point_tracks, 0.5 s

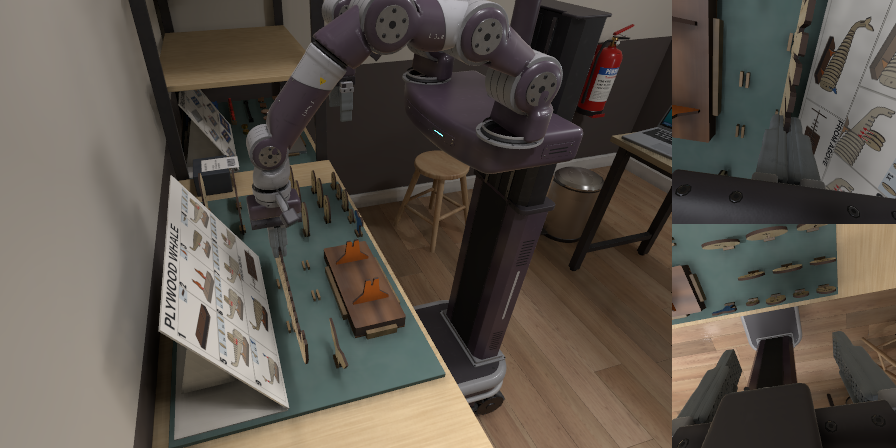R 10 -294 1066, 1 80 59, -27 -57 78, 94. L -115 50 845, 1 81 59, -96 17 -21, 5. Base. Camera 708, -1 -80 -59
0: (338.8, 58.8, 0.995)
1: (345.6, 115.9, 1.022)
2: (333.1, 100.0, 1.111)
10: (272.1, 197.6, 0.774)
11: (271.9, 248.7, 0.842)
12: (284.0, 246.5, 0.847)
base: (0.000, 0.000, 0.000)

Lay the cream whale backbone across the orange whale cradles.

0: (339.1, 58.7, 0.995)
1: (345.9, 115.8, 1.022)
2: (333.3, 99.9, 1.111)
10: (312.3, 173.8, 0.769)
11: (309.9, 227.0, 0.838)
12: (319.8, 225.3, 0.842)
